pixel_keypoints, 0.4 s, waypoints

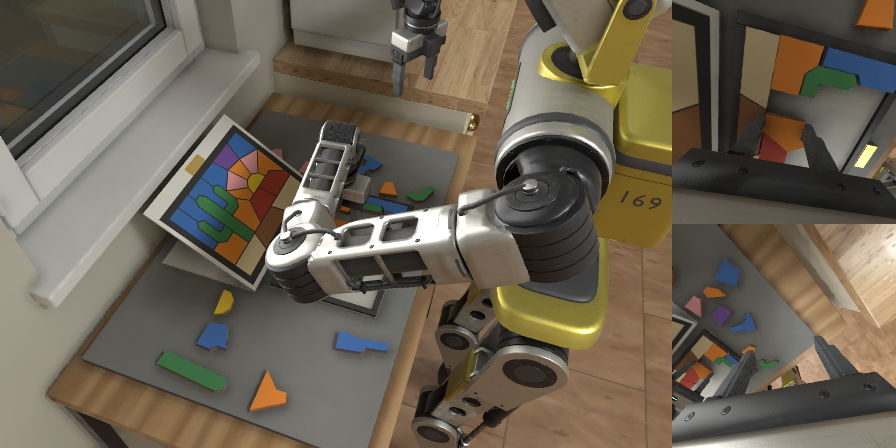R 162 -300 1119, 0 67 75, 76 -48 43, 81. L 4 -4 1065, -1 66 75, 94 26 -22, 52. Base. Camera 839, 0 -66 -75

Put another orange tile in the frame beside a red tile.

L502430500522505498481488502 B500500500
